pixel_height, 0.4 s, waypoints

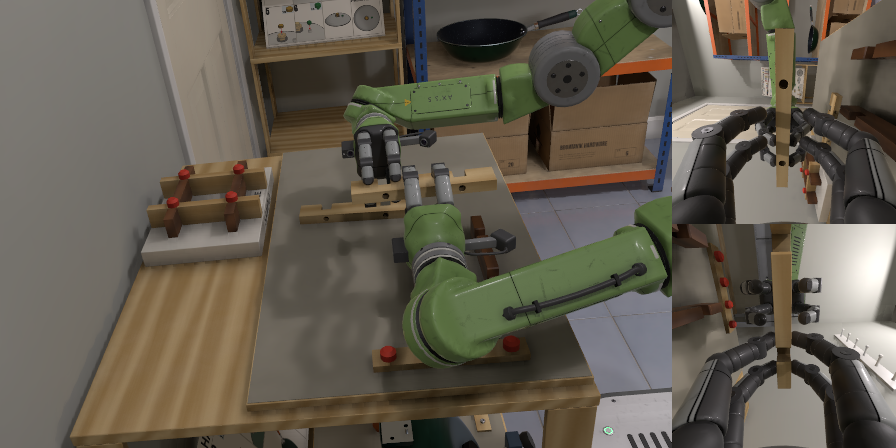R 15 442 795, 1 0 -100, 0 -100 0, 9, tips 18 -13 146, 18 12 146, -18 12 146, -18 -13 146. L 67 443 759, 1 -1 100, 0 100 1, 38, tips 18 27 146, 18 -27 147, -18 -27 146, -18 27 147. Base. Camera 606, -6 53 85, 99 11 0

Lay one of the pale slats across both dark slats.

R381184164500500500491t500524486i500464478m500464478r500535479 L422191163500500500486t500493500i500508500m500507500r500492500 B500500500
